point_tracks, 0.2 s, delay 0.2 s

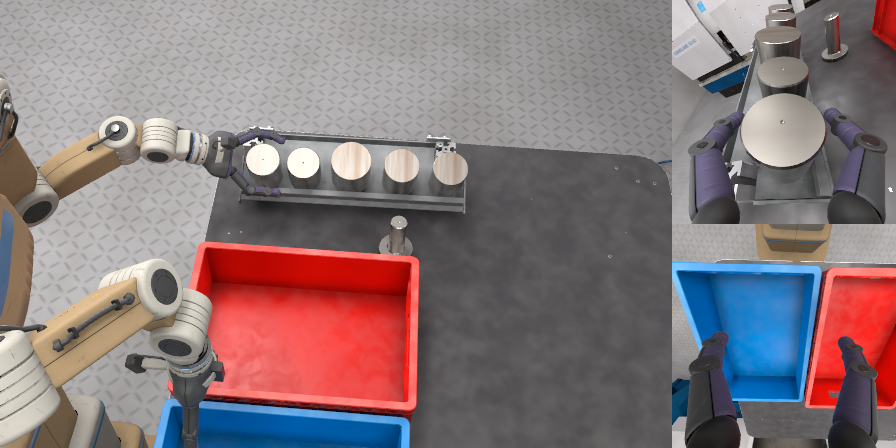R -191 263 1173, -2 61 79, 10 -79 61, 126, tips 0 -74 146, 0 74 147. L -119 -116 1626, 90 17 39, -6 96 -26, 94, tips 0 56 146, 0 -55 147. Camera 1329, 2 -61 -80
0: (191.8, 367.2, 1.078)
1: (191.4, 455.3, 1.129)
2: (211.8, 361.0, 1.217)
3: (0.000, -0.074, 0.146)
4: (0.000, 0.074, 0.147)
10: (217.1, 152.5, 1.579)
11: (272.6, 192.1, 1.611)
12: (277.4, 137.9, 1.641)
13: (0.000, 0.056, 0.146)
14: (0.000, -0.055, 0.147)

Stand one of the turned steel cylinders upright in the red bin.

0: (191.7, 367.2, 1.078)
1: (191.3, 455.3, 1.129)
2: (211.7, 361.0, 1.217)
10: (224.7, 156.0, 1.594)
11: (279.6, 195.2, 1.627)
12: (284.1, 141.3, 1.657)
13: (0.000, 0.056, 0.147)
